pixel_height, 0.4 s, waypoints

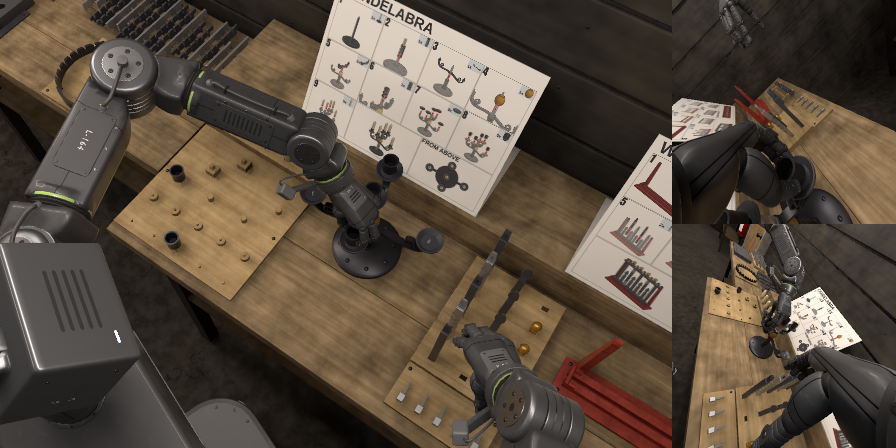R 190 866 220, 0 100 0, -18 0 98, 81, tips 13 -10 103, 18 89 104, 3 89 105, -11 90 102, -24 88 86. L 37 989 497, 0 100 0, -78 0 62, 21, tips 13 -23 104, 20 -58 105, 4 -57 105, -9 -36 47, -18 -35 42. Base. Camera 1190, 1 89 46, 100 -1 0

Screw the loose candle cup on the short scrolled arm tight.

R469373324 L352232202501489499504t500502500i500498500m499497500r500500500l501501501 B500500500
